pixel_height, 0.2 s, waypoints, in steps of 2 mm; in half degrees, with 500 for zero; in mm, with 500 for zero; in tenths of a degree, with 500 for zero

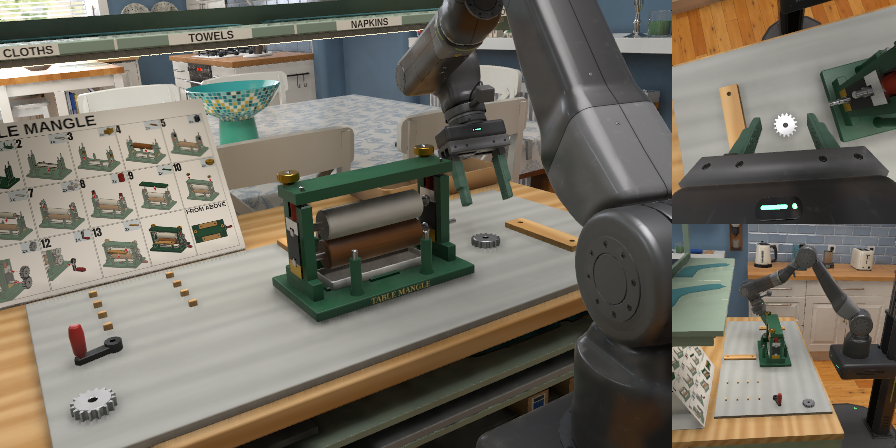R 229 305 1001, 15 87 -46, -95 0 -32, 65. Base. Camera 1184, -2 32 95, 100 7 0

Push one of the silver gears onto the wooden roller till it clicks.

R486208427499499499500 B500500500
